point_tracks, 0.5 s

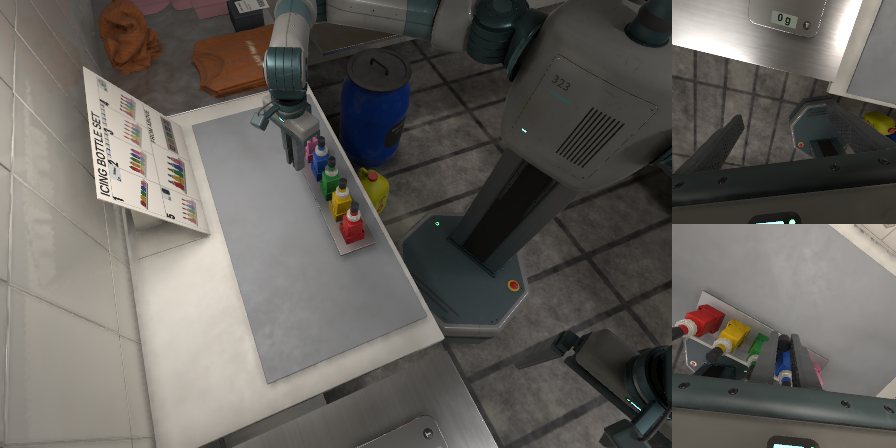R -98 -151 883, -3 50 87, -70 -63 34, 19. L 332 251 529, -2 49 87, -69 -64 34, 128. Base. Camera 876, 2 -49 -87
0: (290.8, 124.1, 0.779)
1: (299.9, 165.1, 0.876)
2: (289.3, 156.0, 0.889)
10: (623.0, 389.2, 0.425)
11: (520.6, 357.6, 0.555)
12: (613.3, 439.8, 0.504)
base: (0.000, 0.000, 0.000)

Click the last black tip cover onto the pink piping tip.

0: (306.8, 73.0, 0.838)
1: (313.4, 115.9, 0.937)
2: (304.8, 109.2, 0.948)
10: (623.0, 388.6, 0.425)
11: (520.5, 357.3, 0.555)
12: (613.3, 439.5, 0.504)
